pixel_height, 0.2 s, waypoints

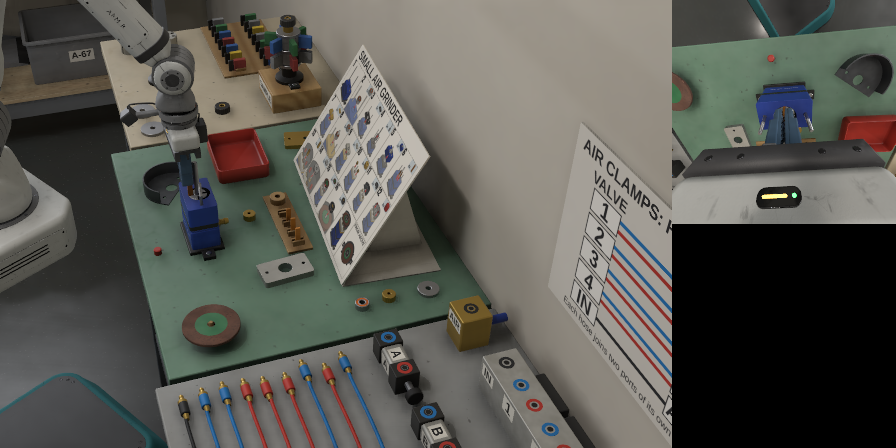R -271 981 1389, 1 100 0, -33 1 95, 3. Base. Camera 1128, 0 62 79, 100 -1 0

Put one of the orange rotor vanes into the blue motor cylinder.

R186178142500500500497 B500500500
